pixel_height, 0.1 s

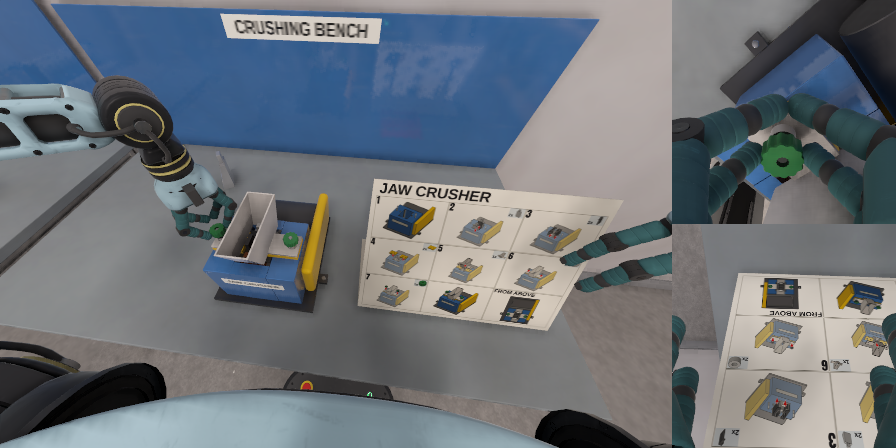R 387 271 124, 0 100 0, -100 0 9, 112, tips 19 -66 131, 19 66 131, -19 66 131, -19 -66 131. L -248 357 276, 0 100 0, 73 0 68, 0, tips 19 10 127, 19 -5 126, -19 -21 131, -19 19 130. Camera 542, 0 79 61, 100 0 0

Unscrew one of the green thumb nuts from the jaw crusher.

R634274271500500500500t500500500i500500500m500500500r500500500 L209224186500463500500t500499500i500501500m500518493r500484493
